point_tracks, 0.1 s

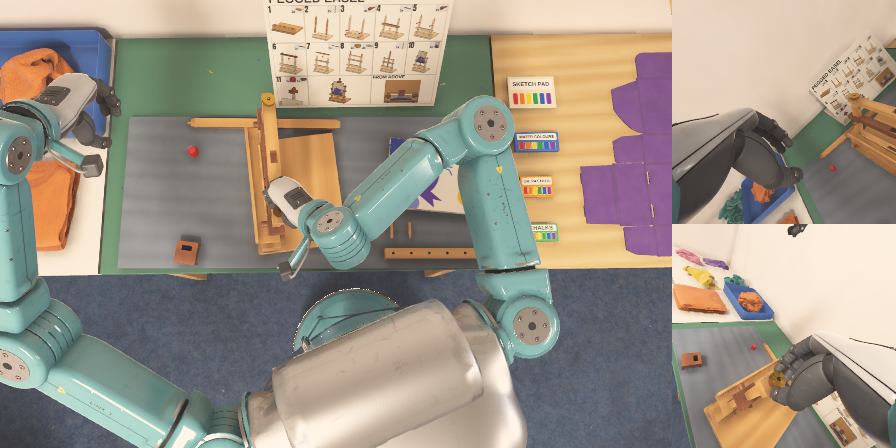R -98 -24 838, -21 20 96, -50 -86 7, 17, tips 13 32 123, 24 66 125, 6 62 124. L -340 -147 681, -1 18 98, -5 98 -18, 33, tips 15 -23 125, 24 -70 125, 7 -71 126. Base. Camera 1154, 0 -18 -98
0: (288.2, 192.4, 0.723)
1: (286.0, 218.6, 0.836)
2: (276.1, 201.2, 0.839)
3: (0.013, 0.032, 0.123)
4: (0.024, 0.066, 0.125)
5: (0.006, 0.062, 0.124)
10: (58.0, 85.8, 0.563)
11: (103.1, 140.8, 0.676)
12: (107.9, 107.2, 0.685)
13: (0.015, -0.023, 0.125)
14: (0.024, -0.070, 0.125)
15: (0.007, -0.071, 0.126)
base: (0.000, 0.000, 0.000)

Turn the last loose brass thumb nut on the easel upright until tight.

0: (288.1, 192.3, 0.723)
1: (288.3, 217.1, 0.838)
2: (273.3, 202.3, 0.838)
3: (0.013, 0.030, 0.123)
4: (0.023, 0.067, 0.125)
5: (0.007, 0.064, 0.124)
10: (58.6, 85.7, 0.562)
11: (103.5, 140.8, 0.676)
12: (108.4, 106.9, 0.685)
13: (0.016, -0.023, 0.125)
14: (0.024, -0.071, 0.125)
